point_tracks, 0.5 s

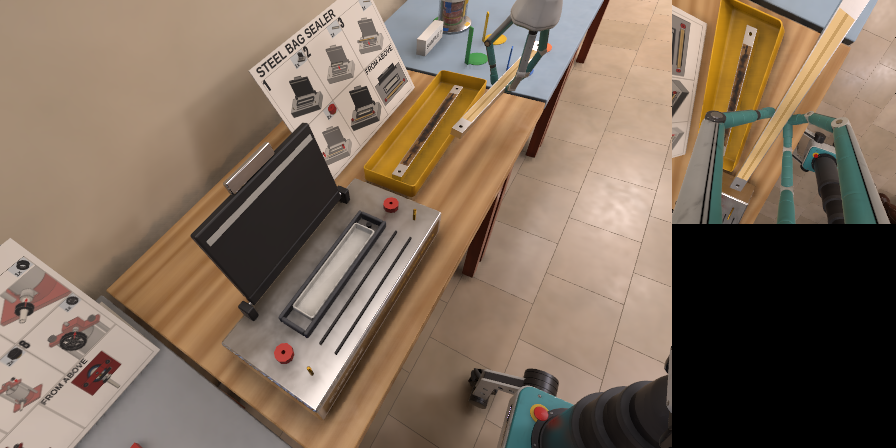R 366 -300 843, 2 53 85, 76 54 -36, 14, tips 0 -21 198, 3 9 195, -4 9 195. Base. Camera 1532, -13 -59 -79
0: (525.9, 32.1, 0.741)
1: (496.6, 81.2, 0.849)
2: (511.1, 87.8, 0.837)
3: (0.000, -0.021, 0.198)
4: (0.003, 0.009, 0.195)
5: (-0.004, 0.009, 0.195)
base: (0.000, 0.000, 0.000)

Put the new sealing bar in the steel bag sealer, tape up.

0: (509.4, 75.5, 0.669)
1: (460.8, 110.7, 0.782)
2: (489.6, 131.5, 0.771)
3: (0.000, 0.023, 0.178)
4: (-0.032, -0.018, 0.170)
5: (0.031, -0.018, 0.171)
